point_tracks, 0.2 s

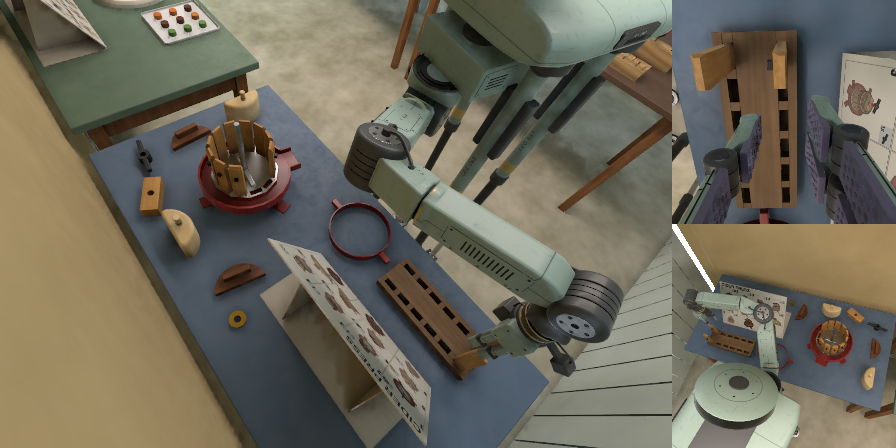R 291 223 650, -12 48 87, -80 48 -37, 30. Base. Camera 840, 12 -49 -86
0: (524.4, 325.7, 0.545)
1: (494.7, 331.4, 0.659)
2: (478.2, 347.1, 0.640)
base: (0.000, 0.000, 0.000)

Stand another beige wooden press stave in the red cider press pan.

0: (532.4, 339.4, 0.552)
1: (501.3, 343.5, 0.665)
2: (485.9, 360.1, 0.646)
